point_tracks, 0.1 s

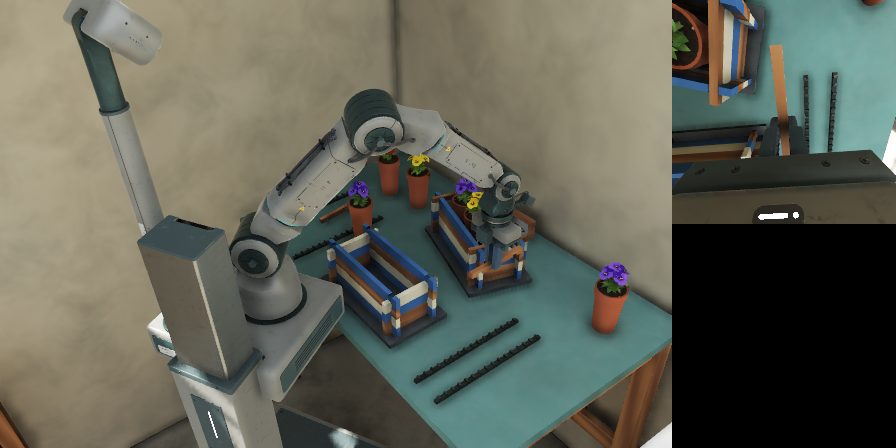R 369 88 1456, 9 80 59, 53 46 -71, 11. Base. Camera 1913, -9 -81 -59
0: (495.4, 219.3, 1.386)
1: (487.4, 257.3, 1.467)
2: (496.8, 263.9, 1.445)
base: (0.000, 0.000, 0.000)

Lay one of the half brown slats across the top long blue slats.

0: (470.3, 220.8, 1.381)
1: (464.1, 259.3, 1.461)
2: (471.7, 265.0, 1.443)
